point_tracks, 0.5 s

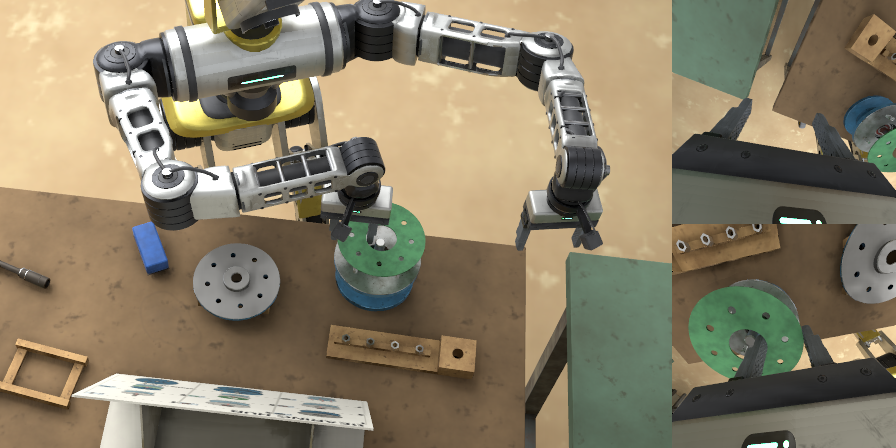R 28 16 1807, -5 53 85, -99 -11 0, 49. L 352 27 1777, -6 53 84, -99 5 -10, 85. Base. Camera 2466, 6 -53 -84
0: (356.6, 193.2, 1.705)
1: (372.0, 234.9, 1.807)
2: (331.1, 230.5, 1.807)
10: (565.1, 199.6, 1.675)
11: (516.7, 241.2, 1.771)
12: (578.6, 237.9, 1.782)
base: (0.000, 0.000, 0.000)

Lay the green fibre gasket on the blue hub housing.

0: (355.1, 197.9, 1.713)
1: (369.2, 239.2, 1.815)
2: (331.1, 234.8, 1.815)
10: (565.3, 199.7, 1.675)
11: (516.7, 241.2, 1.771)
12: (578.6, 237.9, 1.782)
